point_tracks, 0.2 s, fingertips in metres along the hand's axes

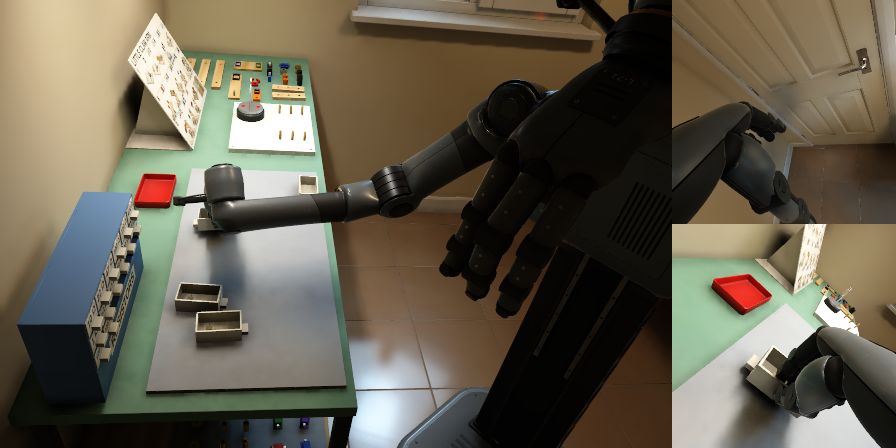R -280 -8 1212, -12 72 68, -22 -69 69, 0, tips 16 41 123, 24 55 124, 6 53 125, -13 40 63. L 134 11 391, -10 79 61, 75 -34 57, 96, tips 17 13 122, 29 -106 123, 6 -107 125, -18 -107 121. Camera 812, 11 -79 -61
0: (212.8, 179.2, 1.131)
1: (214.9, 222.4, 1.206)
2: (214.4, 216.5, 1.219)
3 thumb: (0.016, 0.041, 0.123)
4 index: (0.024, 0.055, 0.124)
5 middle: (0.006, 0.053, 0.125)
6 ring: (-0.013, 0.040, 0.063)
10: (576.3, 86.3, 0.318)
11: (554.2, 212.7, 0.424)
12: (467.8, 268.3, 0.358)
13 thumb: (0.017, 0.013, 0.122)
14 index: (0.029, -0.106, 0.123)
15 middle: (0.006, -0.107, 0.125)
16 ring: (-0.018, -0.107, 0.121)

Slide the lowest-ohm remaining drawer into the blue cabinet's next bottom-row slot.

0: (215.5, 178.6, 1.134)
1: (217.3, 221.7, 1.208)
2: (215.4, 216.0, 1.221)
3 thumb: (0.022, 0.075, 0.104)
4 index: (0.023, 0.037, 0.116)
5 middle: (0.006, 0.034, 0.114)
6 ring: (-0.013, 0.040, 0.060)
10: (576.6, 86.5, 0.318)
11: (554.3, 212.9, 0.424)
12: (468.0, 268.5, 0.357)
